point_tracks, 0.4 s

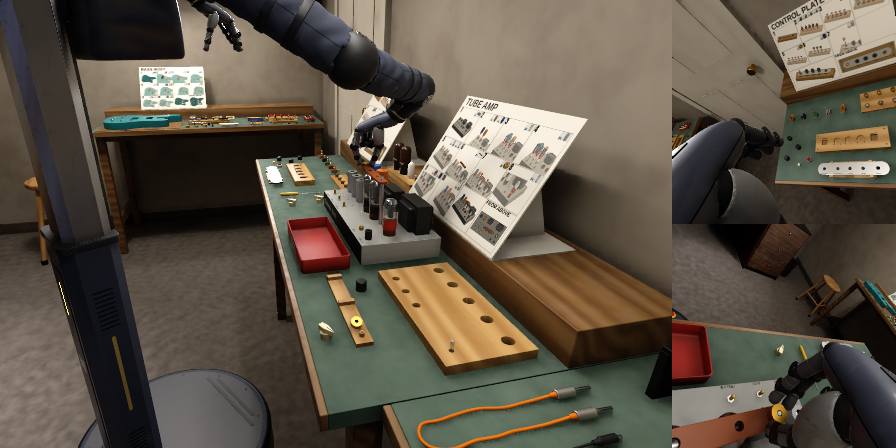R 78 -165 1103, -9 90 43, -89 -27 37, 15, tips 14 31 125, 24 60 126, 7 62 126, -10 40 66, -22 39 60. L -355 -557 1332, 0 92 38, -72 27 -64, 96, tips 15 12 123, 21 -106 124, 4 -106 125, -13 -107 122, -28 -104 102. Base. Camera 450, 0 -92 -38
0: (370.9, 113.1, 1.051)
1: (371.1, 161.0, 1.096)
2: (358.8, 158.1, 1.109)
3: (0.014, 0.031, 0.125)
4: (0.024, 0.060, 0.126)
5: (0.007, 0.062, 0.126)
6: (-0.010, 0.040, 0.066)
7: (-0.022, 0.039, 0.060)
10: (218.3, 3.7, 1.286)
11: (205.6, 46.4, 1.295)
12: (238.3, 46.4, 1.369)
13: (0.015, 0.012, 0.123)
14: (0.021, -0.106, 0.124)
15: (0.004, -0.106, 0.125)
16: (-0.013, -0.107, 0.122)
17: (-0.028, -0.104, 0.102)
base: (0.000, 0.000, 0.000)

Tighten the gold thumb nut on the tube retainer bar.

0: (371.2, 113.3, 1.053)
1: (368.6, 160.6, 1.100)
2: (361.6, 158.9, 1.108)
3: (0.016, 0.048, 0.120)
4: (0.023, 0.052, 0.124)
5: (0.006, 0.056, 0.123)
6: (-0.010, 0.040, 0.063)
7: (-0.021, 0.039, 0.057)
10: (218.9, 4.0, 1.288)
11: (206.1, 46.7, 1.297)
12: (238.8, 46.7, 1.371)
